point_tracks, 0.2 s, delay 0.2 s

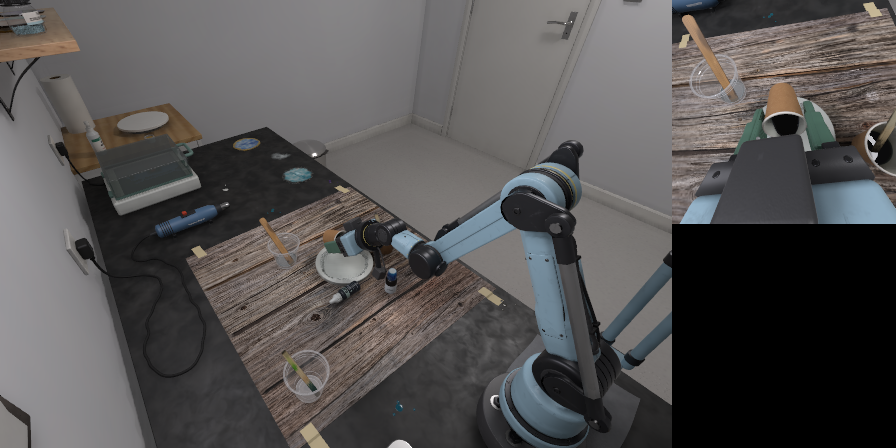R 8 45 867, -49 14 86, 75 -44 50, 54. Camera 657, -2 -77 -64
0: (364.3, 235.7, 0.764)
1: (327.2, 247.4, 0.849)
2: (348.5, 234.1, 0.885)

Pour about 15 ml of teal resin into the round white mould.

0: (367.1, 239.7, 0.763)
1: (327.9, 246.9, 0.846)
2: (348.8, 234.1, 0.882)
